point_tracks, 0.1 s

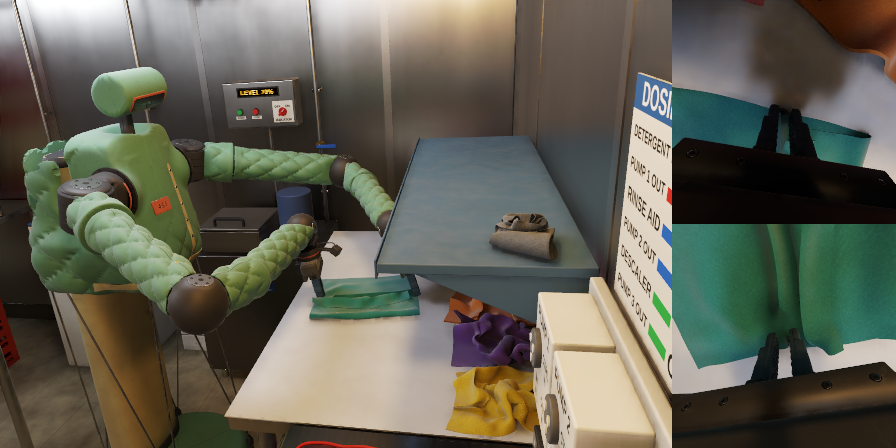R -44 204 1585, 25 91 33, -6 35 -94, 15. L 228 188 1566, 35 88 31, -3 34 -94, 14. Base. Camera 1646, -8 -94 -34
0: (308.9, 256.5, 1.546)
1: (320.2, 290.7, 1.601)
2: (319.2, 296.4, 1.568)
10: (401.7, 252.3, 1.529)
11: (415.4, 291.5, 1.550)
12: (414.1, 286.0, 1.583)
base: (0.000, 0.000, 0.000)

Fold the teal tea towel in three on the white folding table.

0: (309.1, 257.4, 1.545)
1: (320.3, 292.0, 1.598)
2: (319.4, 296.9, 1.570)
10: (401.6, 253.3, 1.530)
11: (415.2, 291.9, 1.553)
12: (414.1, 287.3, 1.581)
